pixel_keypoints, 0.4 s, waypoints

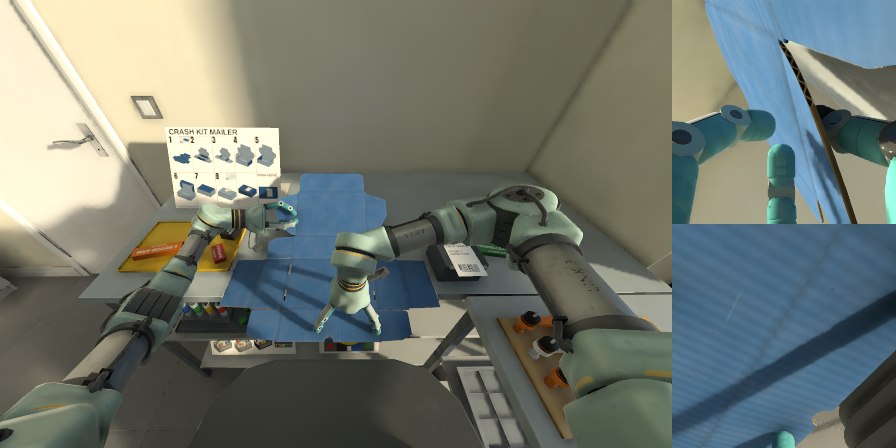R 27 224 571, -3 72 70, -1 70 -72, 142, tips 0 -83 146, 72 42 147, -71 41 147. L -141 -18 743, 90 -3 43, -36 53 77, 19, tips 0 22 146, 14 -7 144, -11 -9 144. Base. Head 0 42. Camera 1410, 0 -74 -67

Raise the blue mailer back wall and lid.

R513595526509597512512683511t500518506i498496502m500500500 L422494478460501477464494451t500507501i506496502m492497503 B500500500 E501497
